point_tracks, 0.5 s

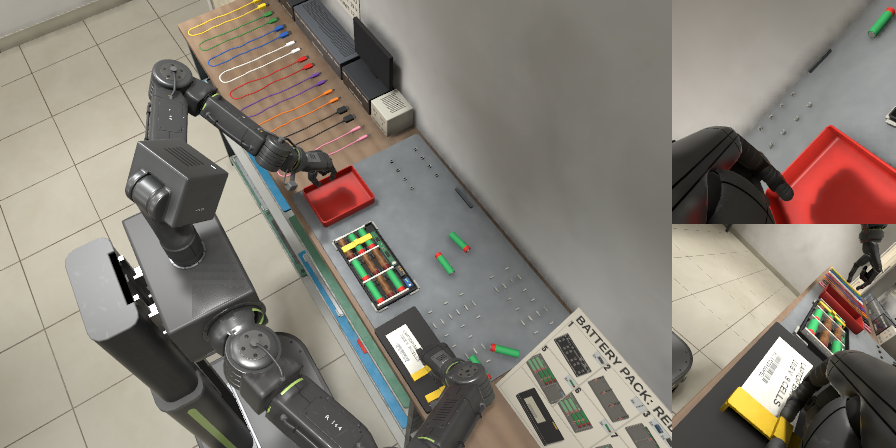R 210 328 1349, 1 45 89, -51 -76 39, 8, tips 15 24 90, 15 52 92, 6 37 53, -9 36 47, -18 35 43. L -29 -114 1563, 16 48 86, -91 41 -6, 12, tips 13 -22 105, 13 -57 106, 6 -37 62, -8 -34 55, -18 -33 50. Base. Camera 1370, -7 -52 -85
0: (434.5, 353.6, 1.242)
1: (430.8, 372.4, 1.343)
2: (423.8, 361.9, 1.354)
3: (0.015, 0.024, 0.090)
4: (0.015, 0.052, 0.092)
5: (0.006, 0.037, 0.053)
6: (-0.009, 0.036, 0.047)
7: (-0.018, 0.035, 0.043)
10: (315.4, 153.2, 1.459)
11: (318.6, 182.1, 1.562)
12: (329.6, 177.1, 1.564)
13: (0.013, -0.022, 0.105)
14: (0.013, -0.057, 0.106)
15: (0.006, -0.037, 0.062)
16: (-0.008, -0.034, 0.055)
17: (-0.018, -0.033, 0.050)
base: (0.000, 0.000, 0.000)

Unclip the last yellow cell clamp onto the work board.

0: (434.5, 353.6, 1.242)
1: (431.9, 374.0, 1.341)
2: (422.8, 360.4, 1.356)
3: (0.014, 0.019, 0.090)
4: (0.014, 0.059, 0.091)
5: (0.006, 0.036, 0.061)
6: (-0.008, 0.034, 0.052)
7: (-0.017, 0.033, 0.048)
10: (315.3, 153.2, 1.459)
11: (318.5, 182.1, 1.562)
12: (329.6, 177.1, 1.564)
13: (0.012, -0.022, 0.105)
